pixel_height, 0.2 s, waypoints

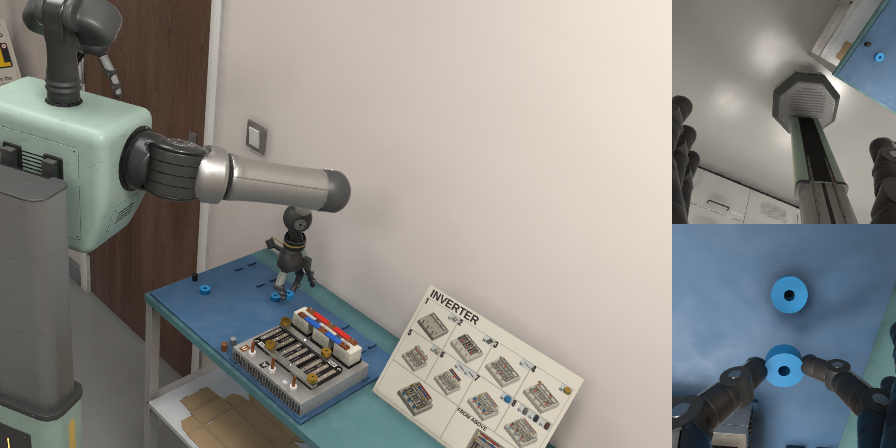R 32 1176 1688, 0 100 -1, 57 0 82, 23, tips 0 -21 144, 23 82 144, 0 19 146, -23 83 143. L -524 692 1795, 0 100 0, 94 0 -33, 126, tips 0 76 145, 23 -74 147, 0 -74 147, -23 -74 147. Base. Camera 1239, 7 49 87, 99 -14 0

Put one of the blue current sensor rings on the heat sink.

R287291062500500500485t500519492i500500500m500471487r500499500 L091084547 B500500500
